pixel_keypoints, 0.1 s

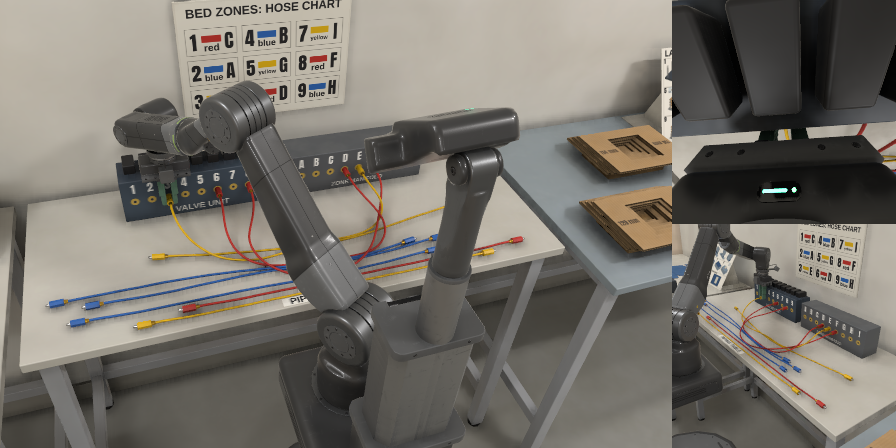R -406 -62 1490, -5 76 64, 94 -17 28, 15. Base. Camera 1006, 6 -76 -65

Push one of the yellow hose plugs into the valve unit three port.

R328400499324463497344458500 B500500500
